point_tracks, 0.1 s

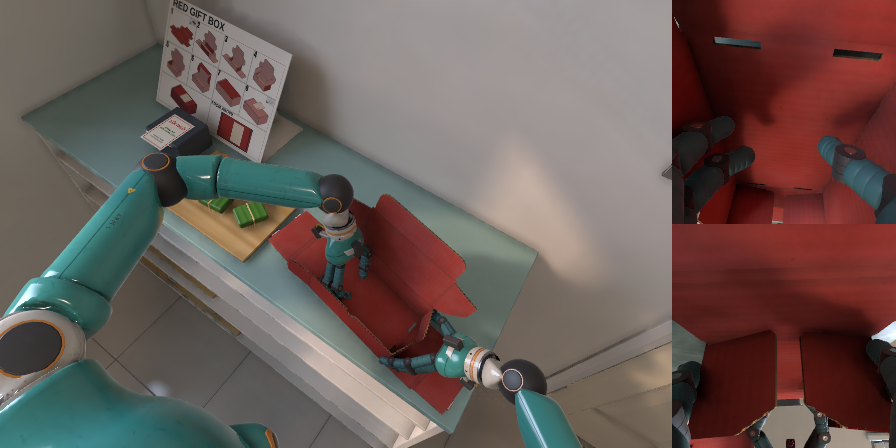R 154 231 818, -61 -10 79, -68 58 -45, 126, tips 0 -71 147, 12 69 148, -12 80 142. L 36 126 855, 17 77 62, 67 -55 49, 55, tips 0 35 146, 12 -45 150, -12 -29 146. Base. Camera 1645, 7 -56 -82
0: (459.5, 355.9, 0.723)
1: (429.8, 310.7, 0.851)
2: (387.9, 361.1, 0.785)
3: (0.000, -0.071, 0.147)
4: (0.012, 0.069, 0.148)
5: (-0.012, 0.080, 0.142)
10: (342.9, 240.4, 0.781)
11: (362.9, 270.9, 0.873)
12: (340.2, 292.5, 0.837)
13: (0.000, 0.035, 0.146)
14: (0.012, -0.045, 0.150)
15: (-0.012, -0.029, 0.146)
base: (0.000, 0.000, 0.000)

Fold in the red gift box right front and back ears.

0: (465.0, 357.8, 0.724)
1: (431.5, 315.1, 0.848)
2: (395.4, 360.9, 0.788)
3: (0.000, -0.057, 0.150)
4: (0.012, 0.059, 0.151)
5: (-0.012, 0.065, 0.147)
10: (338.4, 228.0, 0.758)
11: (360.0, 260.7, 0.850)
12: (337.6, 282.2, 0.814)
13: (0.000, 0.034, 0.146)
14: (0.012, -0.042, 0.148)
15: (-0.012, -0.030, 0.146)
